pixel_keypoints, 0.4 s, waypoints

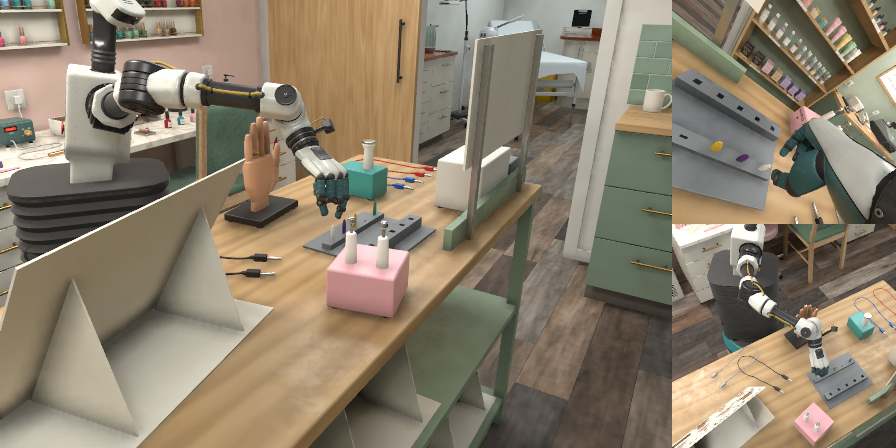R -9 -28 1176, 2 97 23, 73 14 -67, 12, tips 15 28 124, 15 66 125, 7 44 74, -10 40 66, -22 40 59. Base. Camera 503, 1 -93 -38

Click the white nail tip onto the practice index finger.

R495417509490500510503503507t500501500i500500500m500499500r500500500l500500500 B500500500
